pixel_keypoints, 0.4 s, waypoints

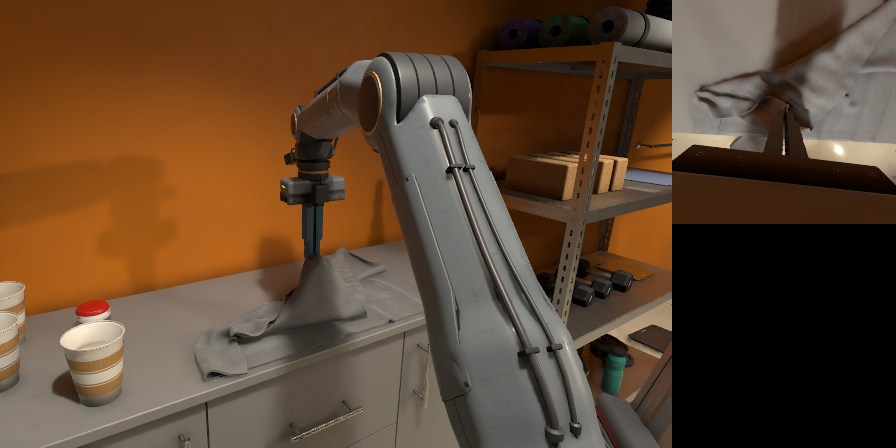R -52 63 978, -3 96 29, 87 -11 48, 5. Camera 1349, 3 -96 -28

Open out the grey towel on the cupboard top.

R438436503439515517445511518
